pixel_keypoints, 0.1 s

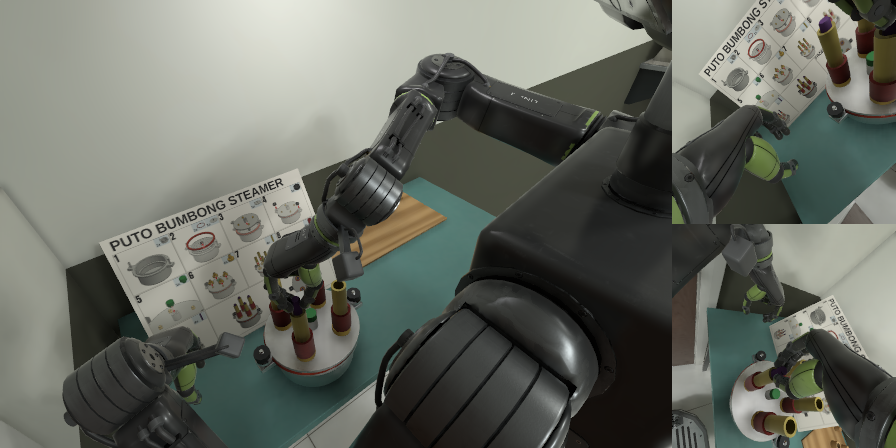R -62 120 524, 2 78 62, -100 -3 8, 7, tips 15 35 124, 24 56 125, 6 57 125, -10 42 58, -22 41 52. L -218 239 521, 5 78 62, 35 57 -75, 41, tips 15 -19 124, 23 -75 125, 6 -75 125, -10 -40 66, -22 -39 60. Base. Camera 1470, -6 -78 -62

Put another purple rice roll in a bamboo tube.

R451532506466618505454617504t500504499i499497499m501497499r500500500l500500500 L331662500360760496358702503t500500500i500501500m500500500r500500500l500501500 B500500500
